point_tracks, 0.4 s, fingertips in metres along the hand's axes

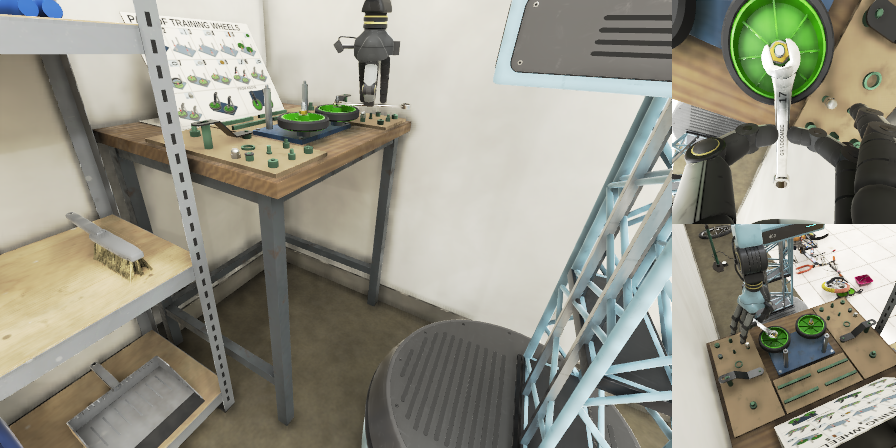R 95 -334 890, -1 84 55, 18 -54 82, 9, tips 0 -19 159, 30 94 176, 0 14 161, -30 94 176. Base. Camera 1012, 3 -87 -49
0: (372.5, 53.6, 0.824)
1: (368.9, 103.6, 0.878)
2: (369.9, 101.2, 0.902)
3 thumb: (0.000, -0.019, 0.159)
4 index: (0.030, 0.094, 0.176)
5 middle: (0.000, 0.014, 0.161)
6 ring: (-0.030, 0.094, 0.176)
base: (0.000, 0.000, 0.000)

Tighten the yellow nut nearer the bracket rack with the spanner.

0: (371.2, 53.1, 0.814)
1: (367.8, 103.4, 0.871)
2: (369.5, 101.8, 0.887)
3 thumb: (0.000, -0.010, 0.155)
4 index: (0.030, 0.095, 0.176)
5 middle: (0.000, -0.003, 0.151)
6 ring: (-0.030, 0.095, 0.176)
